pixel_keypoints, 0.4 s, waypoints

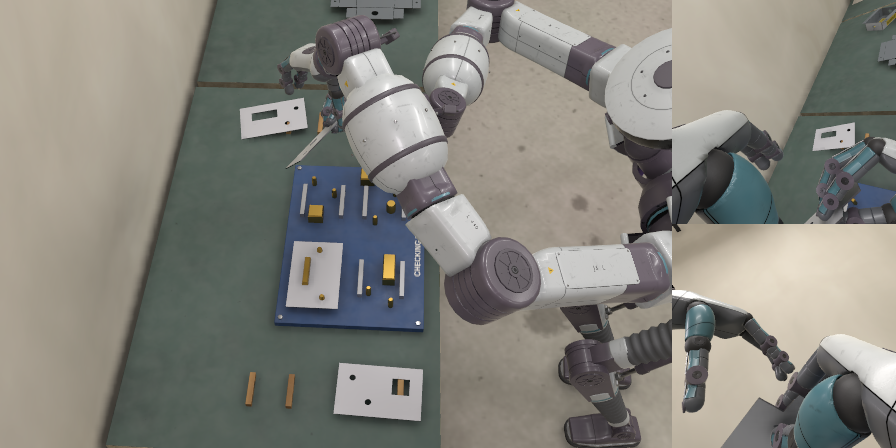R -1 -205 1609, -76 58 -31, -58 -81 -8, 0, tips 22 48 152, 30 65 154, 7 67 153. L -33 -234 1538, 3 61 79, 65 59 -48, 119, tips 21 14 152, 30 -130 154, 6 -130 155. Base. Camera 2342, -4 -60 -80

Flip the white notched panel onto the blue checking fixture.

R529302521501362512493357518t502517494i499488495m499496498 L487259509519350514460311503t500499501i500500500m500500500 B500500500
